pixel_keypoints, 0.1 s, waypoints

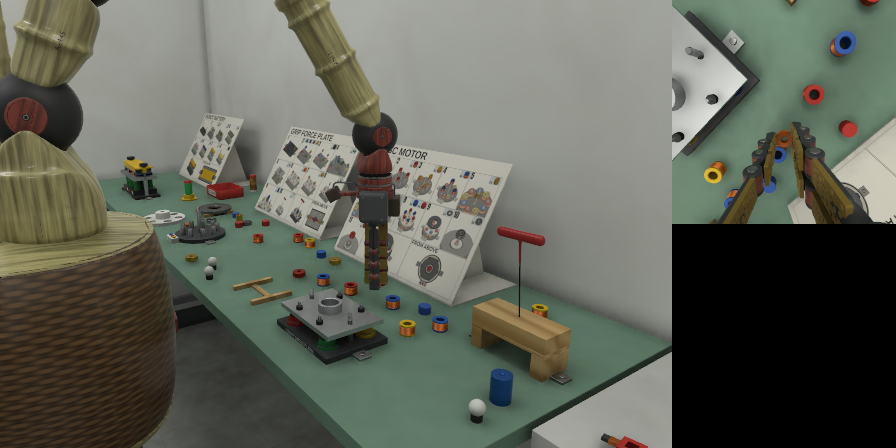R 77 104 1048, 2 96 28, 16 -28 95, 19. Base. Camera 449, -1 -96 -28

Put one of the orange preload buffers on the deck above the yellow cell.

R530482423530579433529573418 B500500500
